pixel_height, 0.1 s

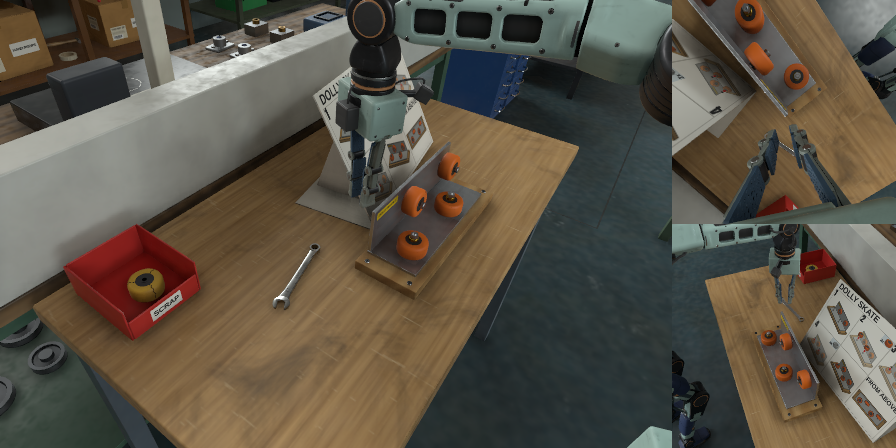R 65 442 610, 0 100 0, 51 0 -86, 22. Camera 615, 3 65 76, 100 -5 0

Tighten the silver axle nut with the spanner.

R342199156500481500500
